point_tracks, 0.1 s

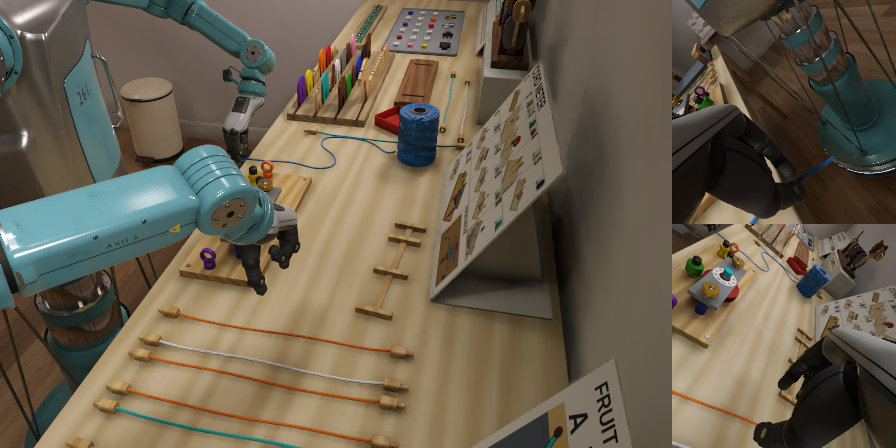R -84 65 744, 1 80 59, 47 -53 71, 25, tips 15 19 124, 15 75 125, 7 43 74. L -221 -158 1293, 1 81 59, 32 -56 76, 0, tips 16 -36 124, 16 -58 124, 7 -43 74. Base. Camera 643, -1 -81 -59
0: (264.6, 196.3, 0.673)
1: (262.5, 281.8, 0.728)
2: (280.9, 261.8, 0.760)
3: (0.015, 0.019, 0.124)
4: (0.015, 0.075, 0.125)
5: (0.007, 0.043, 0.074)
10: (233.5, 106.0, 1.222)
11: (241.4, 152.4, 1.300)
12: (237.5, 156.4, 1.285)
13: (0.016, -0.036, 0.124)
14: (0.016, -0.058, 0.124)
15: (0.007, -0.043, 0.074)
base: (0.000, 0.000, 0.000)

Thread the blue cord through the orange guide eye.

0: (264.6, 196.4, 0.673)
1: (262.6, 281.8, 0.728)
2: (280.9, 261.9, 0.760)
4: (0.015, 0.074, 0.125)
10: (233.6, 107.2, 1.224)
11: (242.0, 153.0, 1.304)
12: (237.3, 157.9, 1.285)
13: (0.015, -0.032, 0.125)
14: (0.015, -0.061, 0.126)
